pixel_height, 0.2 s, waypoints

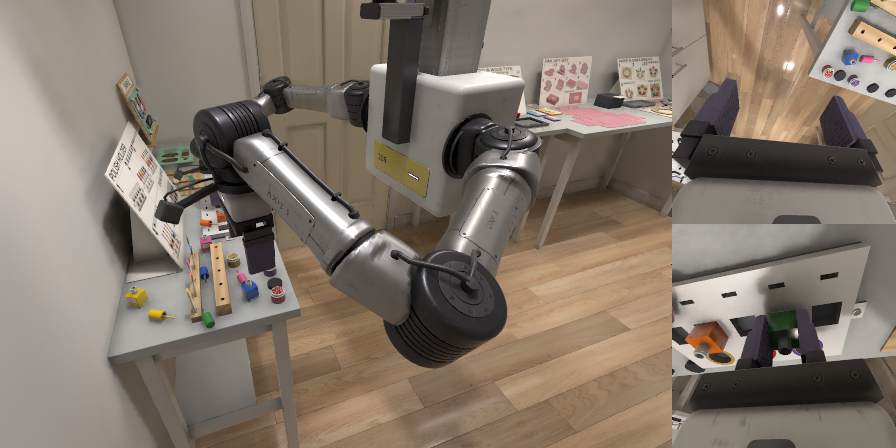R -395 557 1036, 0 100 0, -34 0 94, 29. L -131 316 442, 0 100 0, -47 0 88, 94. Base. Camera 601, 0 53 85, 100 0 0

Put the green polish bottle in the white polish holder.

R216199039500500500494 L249243285 B500500500
